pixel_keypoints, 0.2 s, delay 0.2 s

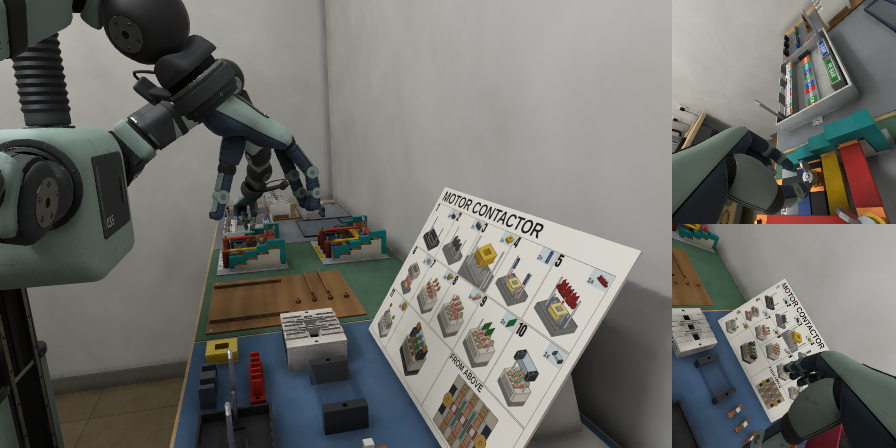R -78 -20 488, 3 97 23, 89 -13 44, 81, tips 13 -10 103, 18 89 104, 3 90 105, -11 90 102. L -262 7 1362, 4 97 23, 70 14 -70, 10, tips 13 -23 105, 13 -55 105, 5 -37 62, -9 -34 56. Base. Camera 394, -4 -97 -23

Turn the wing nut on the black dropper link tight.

R419298501 L410447503419506505408505501t500500500i500500500m500500500r501500500 B500500500
